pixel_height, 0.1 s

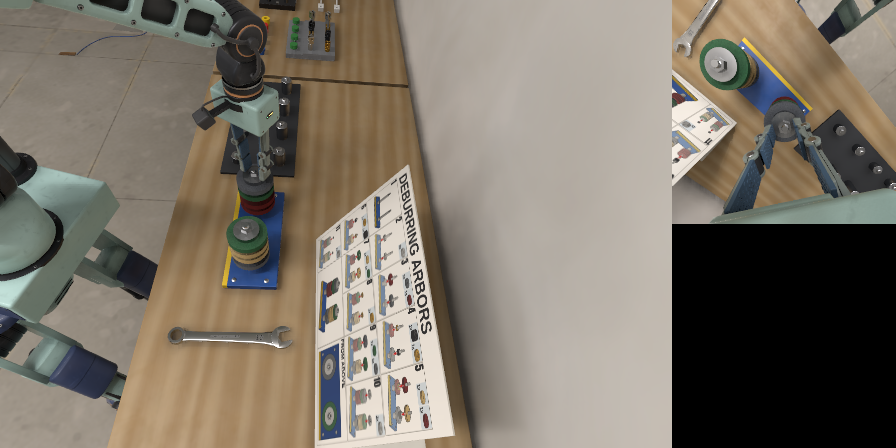R -113 588 527, 0 100 1, -87 0 49, 33. Base. Camera 758, 7 83 56, 100 -9 0

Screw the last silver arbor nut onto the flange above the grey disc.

R253164170500487500500 B500500500
